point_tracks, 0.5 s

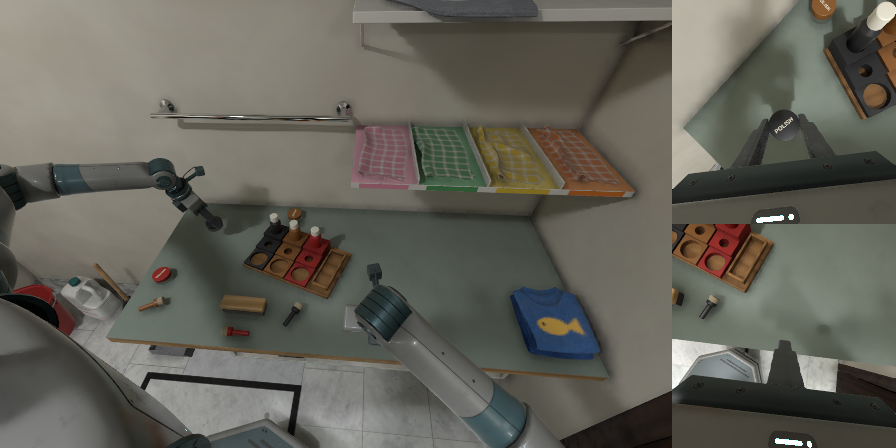R 89 243 726, 6 40 92, 99 5 -9, 0. L -433 -11 1092, 24 51 83, 72 48 -51, 54. Base. Camera 834, -3 -71 -71
0: (375.9, 320.8, 0.616)
1: (368.5, 325.8, 0.727)
2: (377.0, 326.5, 0.725)
10: (191.4, 200.6, 0.993)
11: (218.2, 225.0, 1.073)
12: (207.3, 215.0, 1.111)
base: (0.000, 0.000, 0.000)

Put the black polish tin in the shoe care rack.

0: (376.0, 320.9, 0.616)
1: (368.5, 325.9, 0.727)
2: (377.1, 326.6, 0.725)
10: (205.2, 213.3, 0.936)
11: (231.7, 235.8, 1.023)
12: (219.3, 227.8, 1.051)
